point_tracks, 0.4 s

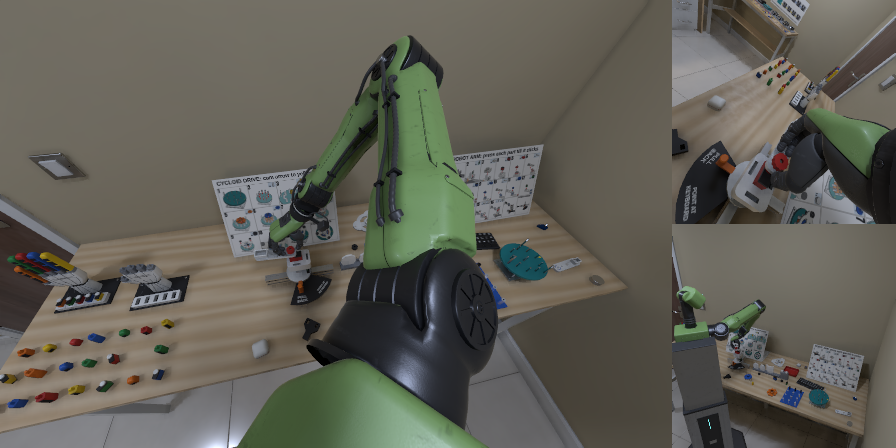R -139 74 676, 4 61 79, -97 23 -12, 31, tips 15 24 124, 24 70 125, 6 70 125, -10 40 66. Base. Head -58 50. Camera 757, 0 -64 -77
0: (279.6, 223.5, 0.580)
1: (297.4, 245.5, 0.679)
2: (280.6, 249.6, 0.672)
3: (0.015, 0.024, 0.124)
4: (0.024, 0.070, 0.125)
5: (0.006, 0.070, 0.125)
6: (-0.010, 0.040, 0.066)
base: (0.000, 0.000, 0.000)
head: (-1.011, 0.873)

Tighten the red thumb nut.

0: (280.2, 225.9, 0.573)
1: (296.6, 243.1, 0.681)
2: (281.6, 251.7, 0.666)
